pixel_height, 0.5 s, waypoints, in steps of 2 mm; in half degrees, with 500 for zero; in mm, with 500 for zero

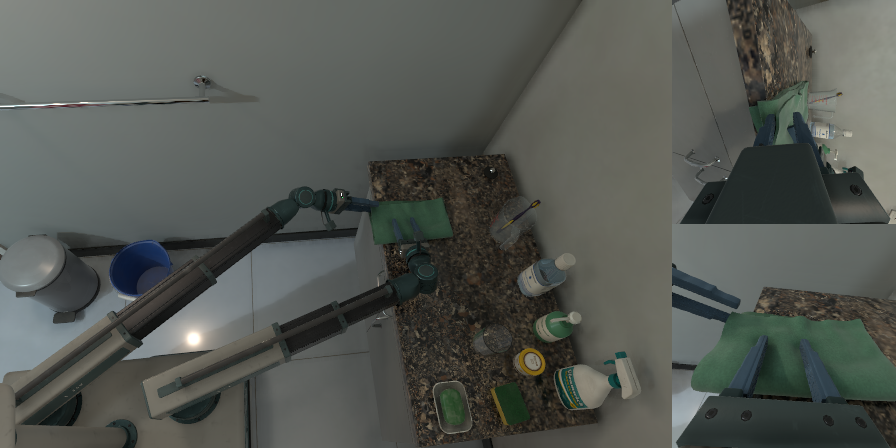R 301 1179 595, -11 40 91, 99 0 12, 47. L 201 1170 641, 93 36 11, 35 -93 5, 26. Camera 2075, 7 90 44, 100 -7 0

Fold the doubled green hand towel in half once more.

R403221448500500500504 L370207449500500503491
